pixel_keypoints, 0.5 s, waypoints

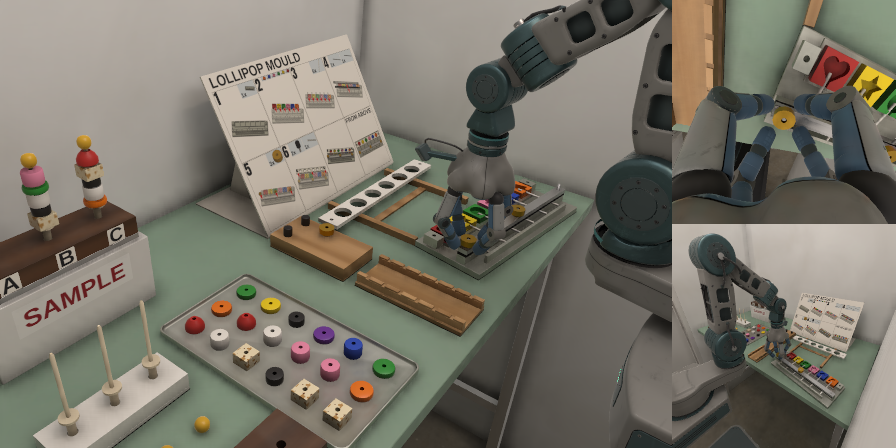R 224 21 992, -4 85 52, 92 -17 34, 37, tips 0 -28 158, 29 0 157, 0 28 158, -28 0 157. Base. Camera 1434, 4 -85 -52

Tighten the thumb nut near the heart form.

R644421500622519503641513497t500510500i491500500m500489500r509500500 B500500500
